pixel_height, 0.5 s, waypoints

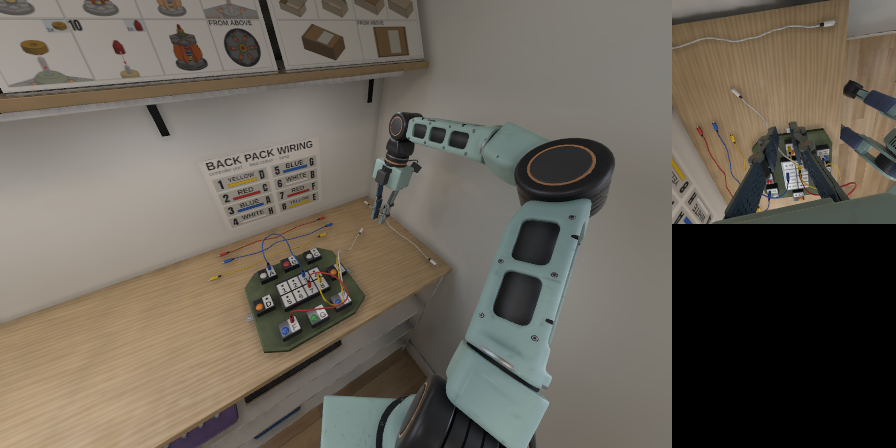R 143 475 569, -13 99 -9, 60 1 -80, 21. Head 2 42. Camera 683, 0 67 74, 100 0 0

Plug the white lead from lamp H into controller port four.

R365217135535455468500 E500499
